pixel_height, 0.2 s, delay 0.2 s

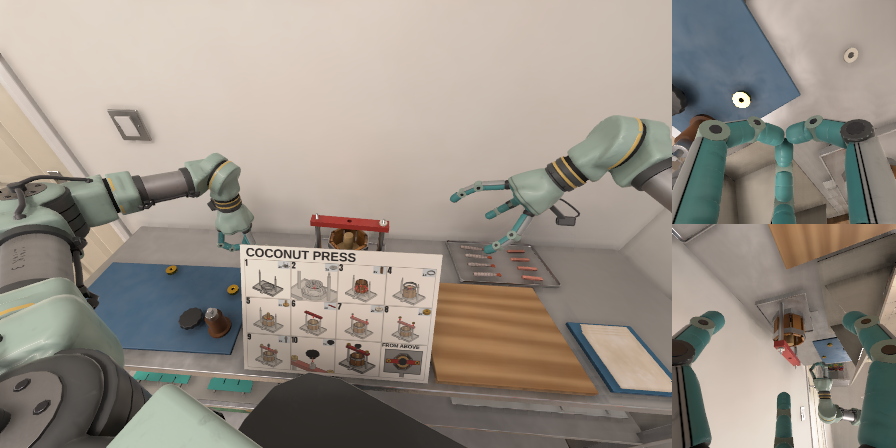R 323 351 429, -50 83 24, -75 -28 -60, 130, tips 0 -73 147, 63 36 147, -63 36 147. L -262 510 492, 0 100 -1, 10 1 99, 3, tips 0 11 130, 8 -4 129, -8 -4 129. Base. Head 26 40. Camera 636, 0 65 76, 100 0 0

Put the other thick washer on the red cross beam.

R479219284500500500499t500500499i500500500m501500500 L255239086501503500528t500513502i512493503m488493503 B500500500
